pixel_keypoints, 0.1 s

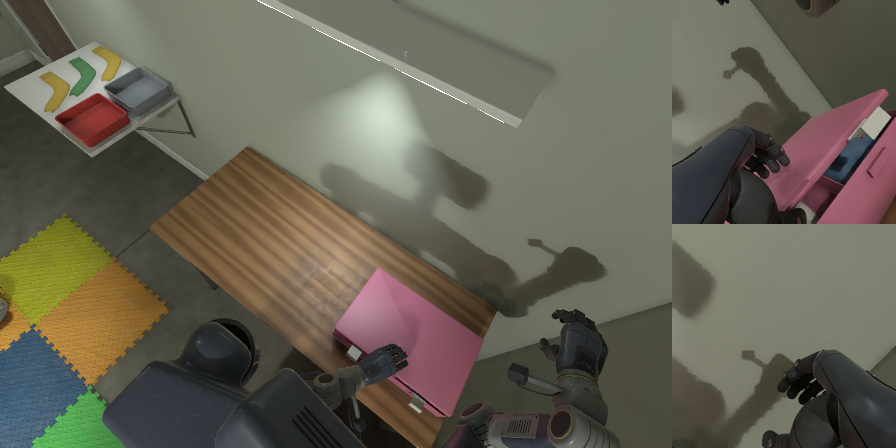R 453 222 690, 22 5 98, 47 -88 -6, 44, tips 15 17 124, 21 76 125, 4 77 125, -13 77 122, -27 79 109. L 171 420 977, 47 22 85, -78 55 29, 49, tips 15 -15 124, 21 -79 125, 4 -80 125, -13 -80 122, -27 -82 109. Base. Camera 1161, 6 -49 -87

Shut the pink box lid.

R743684500705678500723635500t500500500i500500500m500500500r500500500l500500500 L542721503548717501564704504t500497500i500500500r500500500l500500500 B500500500
